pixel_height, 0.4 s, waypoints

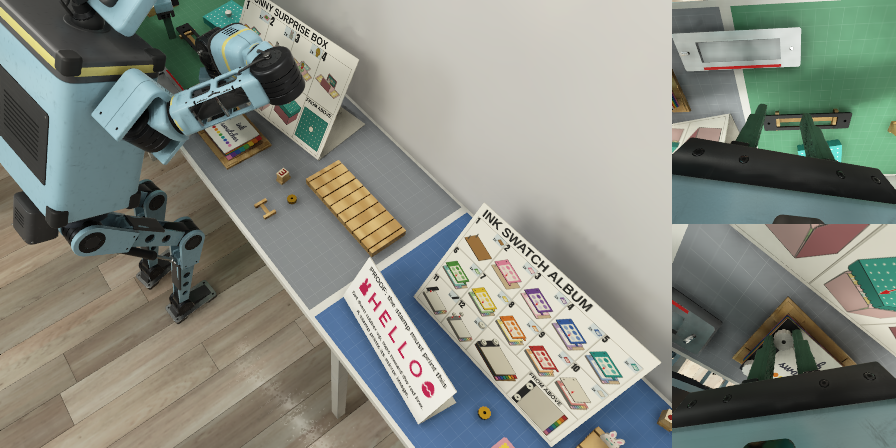R -307 1115 1110, 0 100 -1, 100 0 5, 24. L -482 1018 1319, 0 100 0, -36 0 93, 46. Base. Camera 1168, 0 84 54, 100 0 0

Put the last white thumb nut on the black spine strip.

R227104051500603500494 L169028149500500500500 B500500500
